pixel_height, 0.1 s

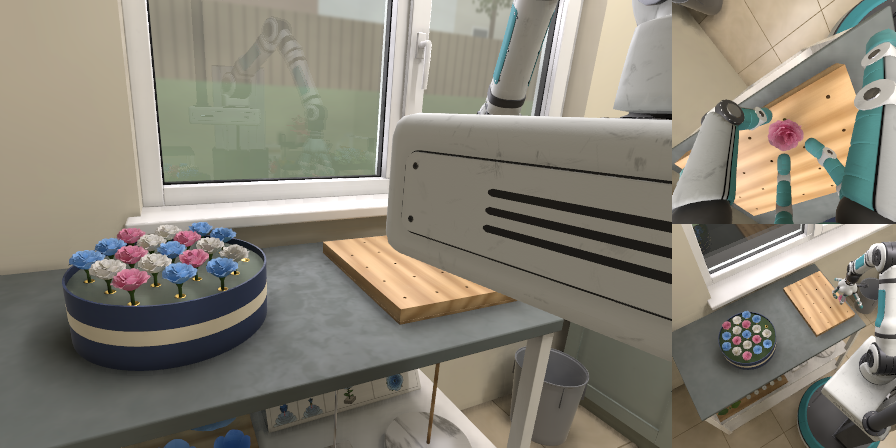R 303 261 786, -4 100 3, -89 -2 -45, 56, tips 0 -36 146, 112 -36 129, 21 29 146, -21 29 146, -113 -37 129. Base. Camera 347, 1 28 96, 100 -3 0

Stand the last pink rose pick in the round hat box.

R473243086500500500497t500502500i500500500m499498500r502498500l500500500
